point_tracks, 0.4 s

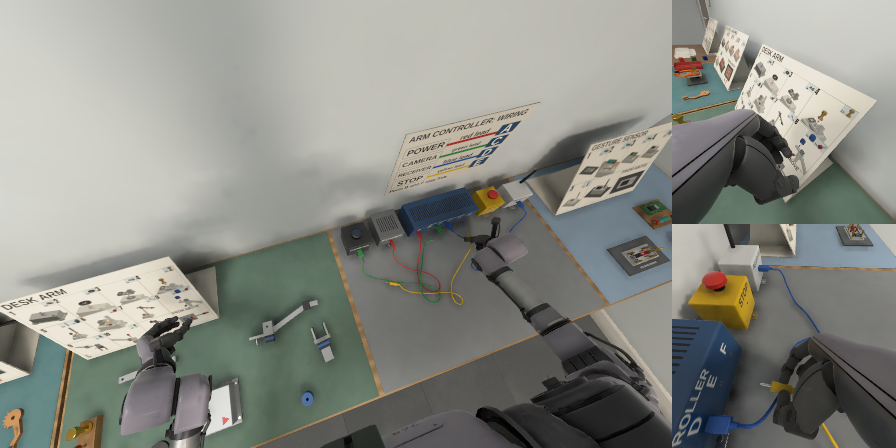R 514 59 869, -40 -6 91, 90 13 40, 0, tips 15 35 108, 21 54 109, 5 45 61, -12 44 55, -28 41 50. L -414 263 597, 11 -23 97, 99 -5 -13, 24, tips 15 -27 124, 22 -66 125, 5 -67 125, -11 -40 66, -27 -38 60. Base. Head -18 65. Camera 1656, 0 -42 -91
0: (500.8, 242.3, 0.759)
1: (465.7, 237.9, 0.865)
2: (469.1, 238.4, 0.873)
3: (0.015, 0.035, 0.108)
4: (0.021, 0.054, 0.109)
5: (0.005, 0.045, 0.061)
6: (-0.012, 0.044, 0.055)
7: (-0.028, 0.041, 0.050)
10: (135.6, 358.6, 0.481)
11: (186.9, 321.9, 0.594)
12: (172.0, 321.9, 0.599)
13: (0.015, -0.027, 0.124)
14: (0.022, -0.066, 0.125)
15: (0.005, -0.067, 0.125)
16: (-0.011, -0.040, 0.066)
17: (-0.027, -0.038, 0.060)
base: (0.000, 0.000, 0.000)
head: (-0.314, 1.135)

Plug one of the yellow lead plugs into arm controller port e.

0: (492.4, 226.2, 0.777)
1: (461.2, 232.8, 0.884)
2: (465.2, 233.5, 0.890)
3: (0.019, 0.049, 0.101)
4: (0.021, 0.042, 0.101)
5: (0.005, 0.045, 0.062)
6: (-0.012, 0.043, 0.055)
7: (-0.028, 0.040, 0.050)
10: (135.4, 358.2, 0.481)
11: (186.8, 321.6, 0.594)
12: (171.8, 321.6, 0.600)
13: (0.014, -0.028, 0.125)
14: (0.022, -0.067, 0.126)
16: (-0.011, -0.041, 0.065)
